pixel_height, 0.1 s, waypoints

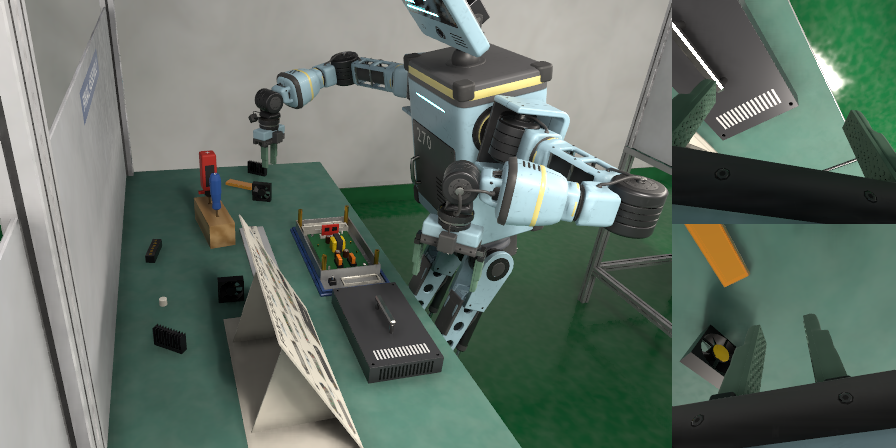R -183 715 1788, 1 100 -2, 52 1 85, 34. L 258 622 981, -1 100 -1, 90 0 -44, 110. Base. Camera 806, 3 46 89, 100 -6 0

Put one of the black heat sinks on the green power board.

R262156088501492500500 L443275184 B501500500
